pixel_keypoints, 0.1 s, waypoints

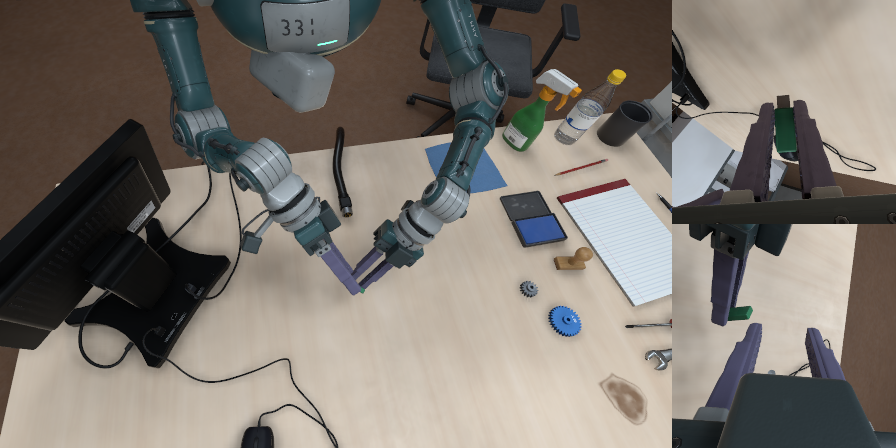R 21 87 574, 51 71 49, 21 45 -87, 40. L 42 109 676, -57 64 51, 82 50 28, 17. Camera 753, 3 -48 -88

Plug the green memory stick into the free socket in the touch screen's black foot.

R472500499 L568529474530602450523590473
